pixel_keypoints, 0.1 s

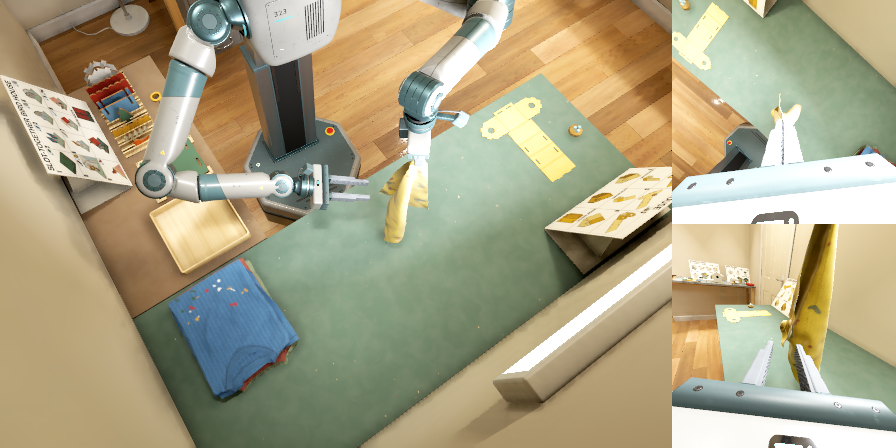R 87 -103 1388, 97 5 25, 4 93 -35, 40. L 207 -158 1122, 16 37 91, -12 93 -35, 2. Base. Camera 1452, 1 -35 -94

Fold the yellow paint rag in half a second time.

R490444501528434500529461500 L582364500582407501582400499 B500500500
